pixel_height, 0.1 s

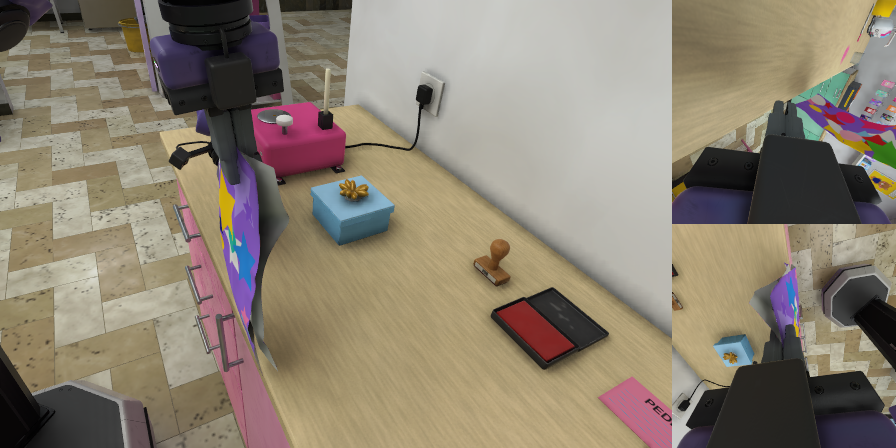R -82 218 374, 9 100 3, -88 10 -46, 6. L -108 441 572, 38 57 -73, 27 -82 -50, 4. Camera 517, 4 60 80, 100 -7 0

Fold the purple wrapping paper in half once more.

R235160304498500503494 L252223076500500500503
